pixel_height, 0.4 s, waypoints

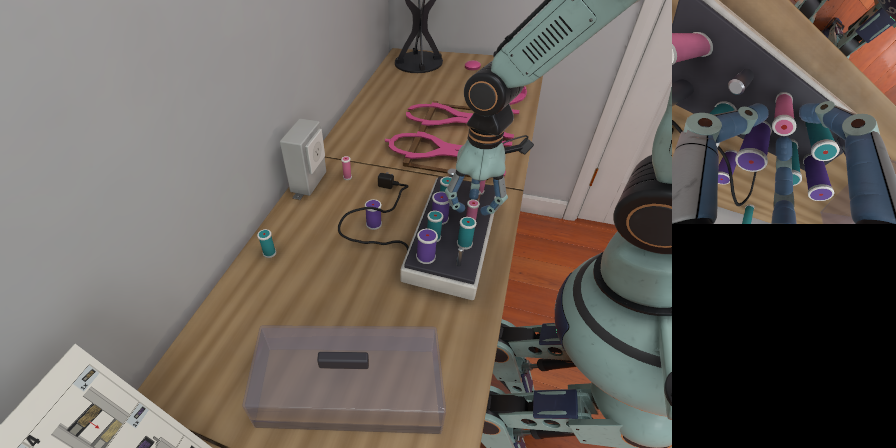R 226 598 661, 0 100 0, -27 0 -96, 36, tips 0 -26 146, 23 13 146, -23 13 146. Base. Camera 716, -6 69 72, 100 9 0

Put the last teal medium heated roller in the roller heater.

R443193149500500499501t500500500i500500500m500500500 B500500500
